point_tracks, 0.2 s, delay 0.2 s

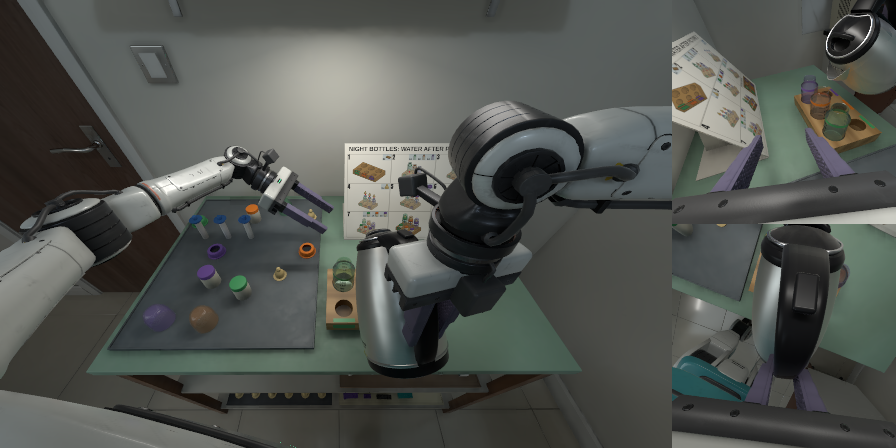R 124 153 321, 2 78 63, 97 -17 17, 28. L -30 -17 614, 82 51 28, -19 68 -71, 74. Base. Head 12 44. Camera 557, 0 -72 -70
0: (446.2, 277.4, 0.245)
1: (406.5, 334.2, 0.316)
2: (437.0, 325.8, 0.325)
10: (285.7, 192.9, 0.581)
11: (320.1, 228.8, 0.581)
12: (327.7, 206.1, 0.647)
base: (0.000, 0.000, 0.000)
head: (0.208, 0.768)

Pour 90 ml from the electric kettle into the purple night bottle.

0: (405.9, 273.7, 0.246)
1: (385.5, 333.7, 0.314)
2: (399.2, 331.4, 0.316)
10: (285.7, 192.8, 0.580)
11: (320.1, 228.8, 0.580)
12: (327.7, 206.0, 0.646)
head: (0.206, 0.767)
